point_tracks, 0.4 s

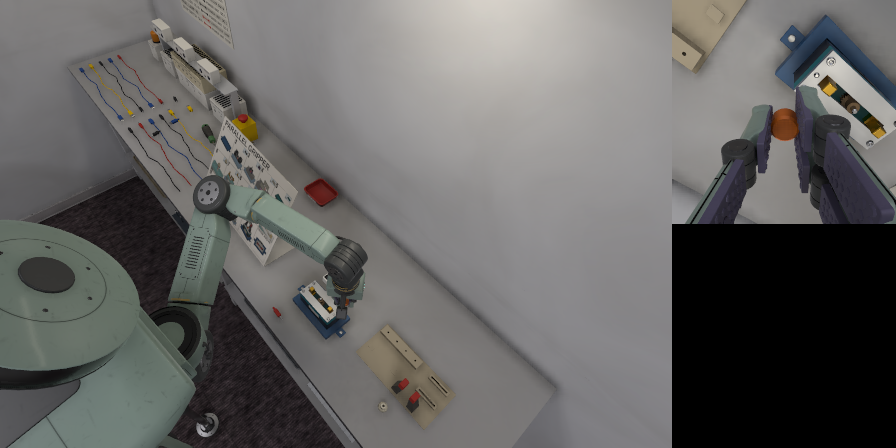R 26 200 996, 2 51 86, -99 -12 10, 15. Base. Camera 1094, 3 -59 -81
0: (344.9, 283.1, 0.893)
1: (351.7, 301.3, 0.995)
2: (338.3, 299.5, 0.998)
base: (0.000, 0.000, 0.000)

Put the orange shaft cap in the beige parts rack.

0: (360.0, 290.5, 0.885)
1: (360.9, 307.9, 0.987)
2: (353.1, 309.1, 0.985)
